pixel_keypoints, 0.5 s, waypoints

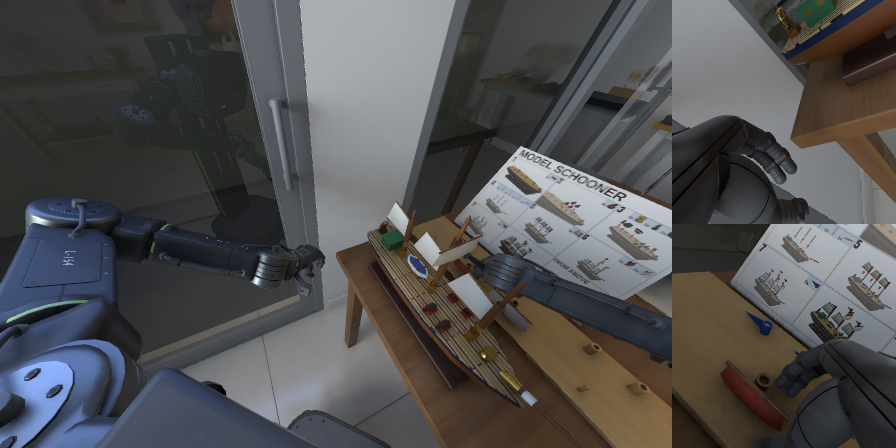R 389 143 635, -12 54 83, 79 -45 41, 45, tips 12 10 105, 20 69 105, 5 68 105, -8 33 55, -18 32 50. L -58 129 634, 9 61 79, -50 71 -49, 21, tips 13 -23 105, 19 -57 105, 5 -56 105, -8 -34 55, -18 -32 50. Base. Camera 1315, 0 -72 -69

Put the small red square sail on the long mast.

R668547499631581505640566494t500508500i500490500m500492500l500500500 L470533500474577497483556503t499500500m500500500r500500500l500500500 B500500500
